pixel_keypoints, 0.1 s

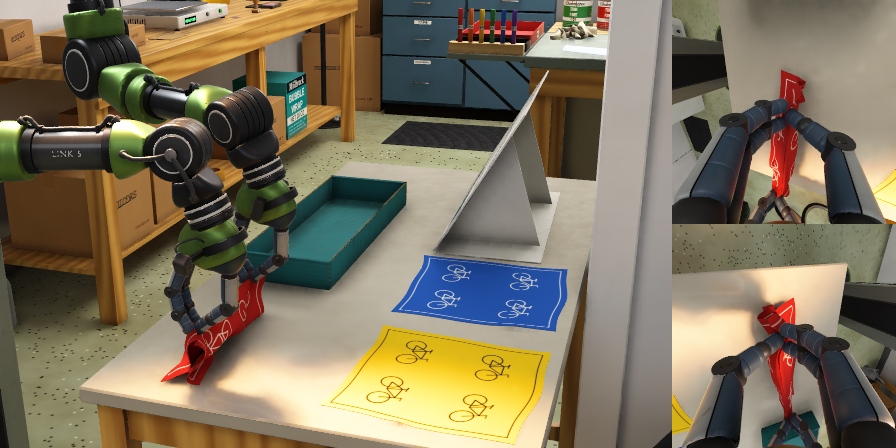R -187 128 1247, -25 88 40, -92 -35 19, 0, tips 0 -9 145, 12 4 146, -12 4 147. L -130 70 1411, -25 88 40, 92 35 -19, 0, tips 0 9 146, 12 -4 147, -12 -3 148. Base. Camera 621, -1 -94 -34

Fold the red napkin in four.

R394545498377663499364652499t500507497i500495498m500492497 L446478499430584500418576500t500491497i500507497m500508497 B500500500
